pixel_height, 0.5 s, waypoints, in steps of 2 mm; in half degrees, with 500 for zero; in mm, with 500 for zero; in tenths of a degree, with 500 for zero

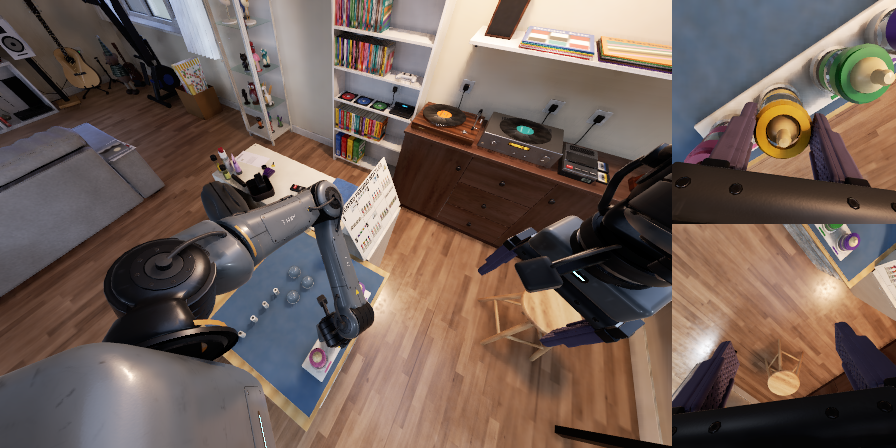R 253 309 97, 0 100 0, -42 0 91, 94. L -12 829 155, -4 98 18, 97 0 24, 51. Base. Camera 1733, 0 81 58, 100 0 0

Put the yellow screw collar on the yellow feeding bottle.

R519298712 L331330450512500503491 B500500500
